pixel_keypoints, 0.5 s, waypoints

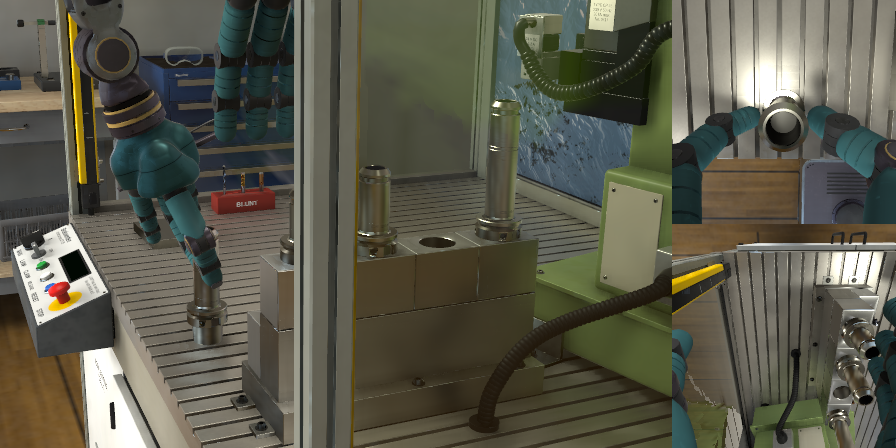R -45 -91 980, -1 96 28, -39 -26 88, 202, tips 0 -119 232, 37 116 235, 0 116 235, -37 116 235. L -205 59 1462, 33 85 41, 39 27 -88, 51, tips 0 41 231, 37 -162 208, 0 -39 235, -37 -162 208. Camera 602, 1 -96 -28

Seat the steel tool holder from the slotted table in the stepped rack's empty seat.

R456190500498399500422341500 L337455501373565503361546499t500496500i500500499m500507498r500500499
